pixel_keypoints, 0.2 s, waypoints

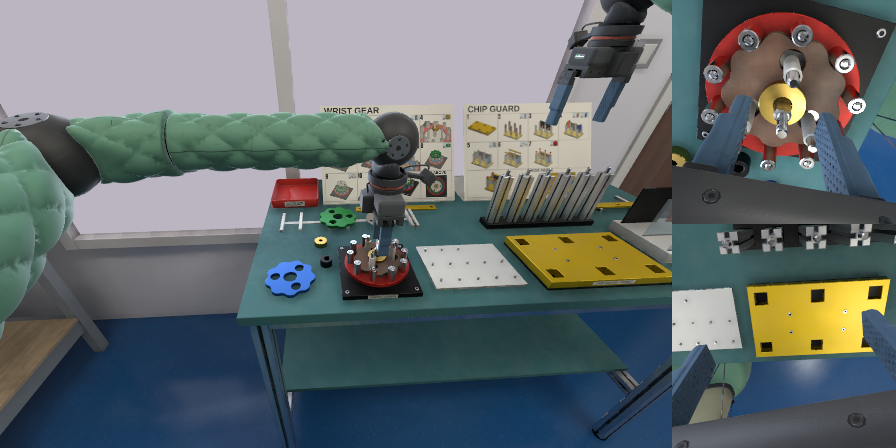R 493 -219 567, 0 84 54, 97 -13 19, 110. L 92 36 574, 0 84 54, 6 54 -84, 49. Base. Camera 425, 0 -84 -54

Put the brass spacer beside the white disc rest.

R769236500 L548448503 B500500500
